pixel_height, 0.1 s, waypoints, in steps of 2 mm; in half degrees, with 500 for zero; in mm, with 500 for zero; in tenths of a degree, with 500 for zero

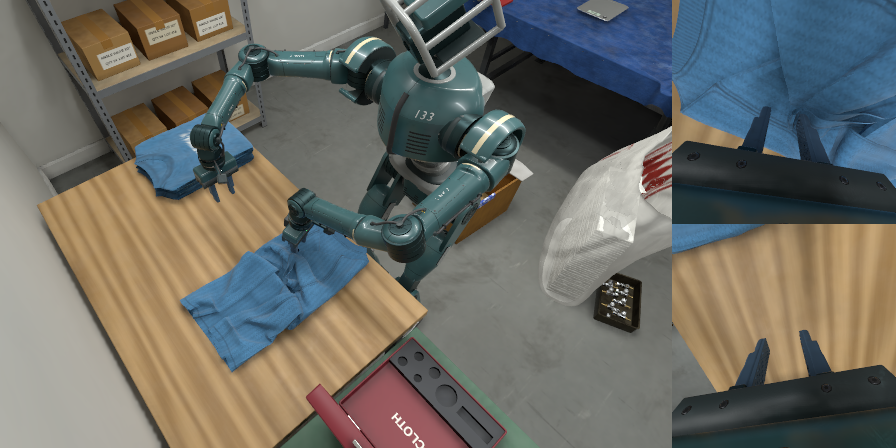R -330 941 827, 2 100 -3, -76 0 -65, 40. L -111 1038 714, -12 99 7, -52 0 -86, 34. Base. Camera 1871, 0 80 60, 100 0 0

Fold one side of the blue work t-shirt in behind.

R223193465 L297240424501499501506 B500500500
